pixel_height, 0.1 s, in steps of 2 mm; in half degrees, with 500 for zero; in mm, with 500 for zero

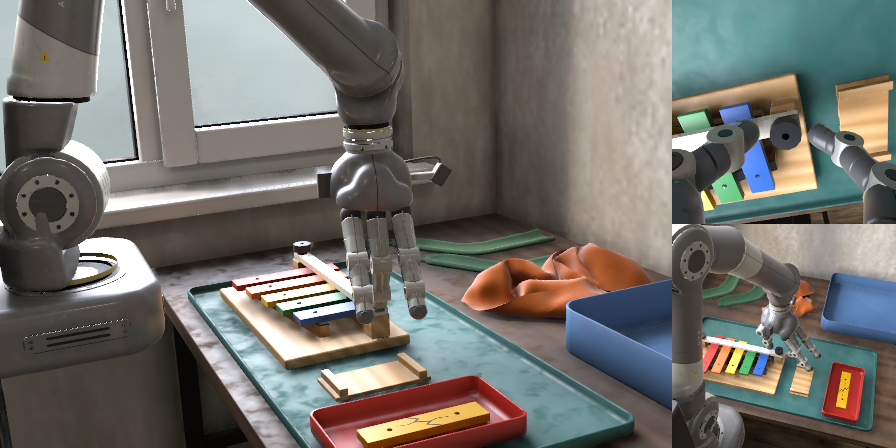R 30 351 1028, 0 100 0, 12 0 -99, 42, tips 0 -34 176, 30 123 159, 0 32 178, -30 123 158. Camera 1197, -1 25 97, 100 5 0

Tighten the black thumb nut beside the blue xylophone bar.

R374285423500452500500t500500500i500502498m500501500r500501499
